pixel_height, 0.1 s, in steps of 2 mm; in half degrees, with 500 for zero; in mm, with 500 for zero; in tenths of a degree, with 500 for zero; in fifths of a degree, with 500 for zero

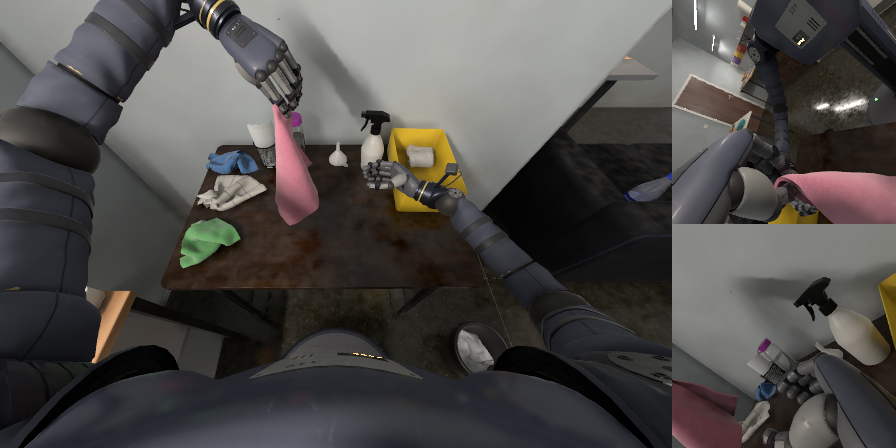R 94 458 450, -99 5 -9, -9 0 100, 44, tips 15 17 124, 21 76 126, 4 77 125, -12 77 122, -27 78 110. L -100 243 422, 36 93 12, -65 16 75, 0, tips 17 -42 123, 21 -57 125, 4 -55 124, -13 -52 122, -28 -54 109. Base. Head 0 57. Camera 1303, 0 84 54, 100 0 0

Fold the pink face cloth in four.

R369176423500500500499t500500500i500501500m500501500r500500500l500500500 L283107530500513500500t499491497i499508497m500500499r500500500l500500500
